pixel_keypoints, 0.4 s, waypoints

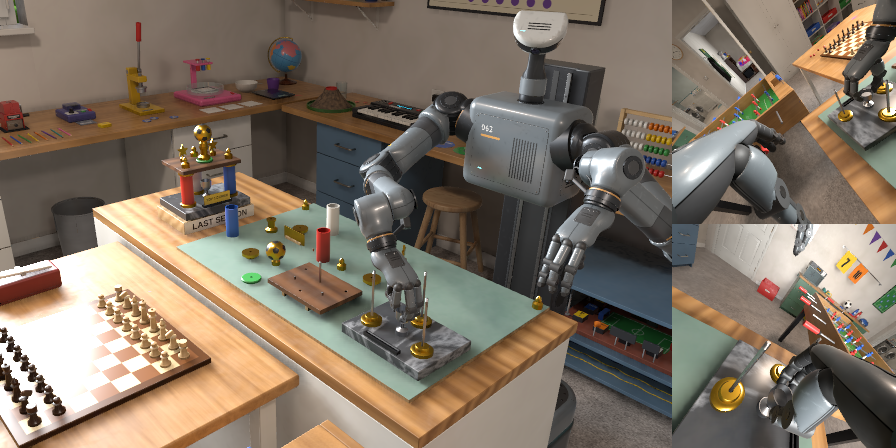R 143 185 1333, 1 92 38, 48 33 -81, 25, tips 17 26 123, 26 69 124, 6 66 125, -14 43 56. L 434 93 1185, -2 91 41, 73 -26 63, 96, tips 17 13 122, 29 -106 123, 6 -107 125, -18 -107 121. Base. Camera 799, 2 -91 -40

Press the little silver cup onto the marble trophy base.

R567549499558616501572632497t500497500i500502500m500502500r500500500 L737485501740557500710586500 B500500500
